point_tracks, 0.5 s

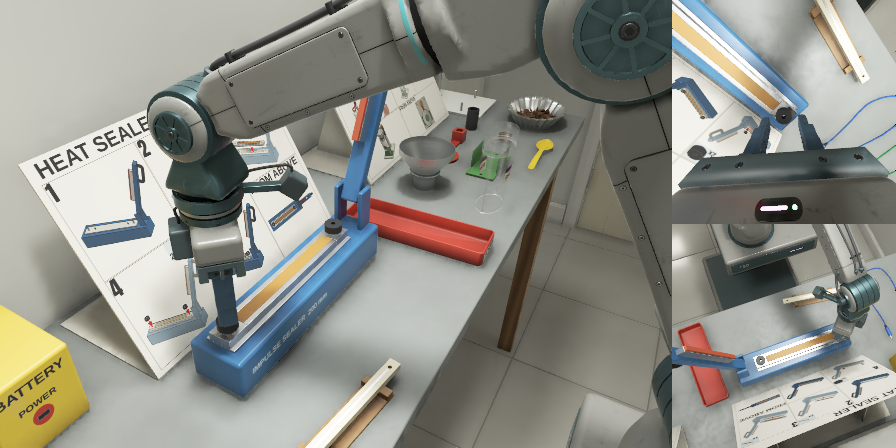R -128 88 629, 0 83 55, 28 53 -80, 40. Camera 544, 0 -83 -55
0: (210.6, 211.4, 0.562)
1: (220.9, 283.5, 0.653)
2: (227.2, 316.9, 0.605)

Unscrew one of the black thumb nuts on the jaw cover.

0: (212.8, 231.9, 0.574)
1: (226.1, 299.0, 0.665)
2: (225.5, 334.1, 0.616)
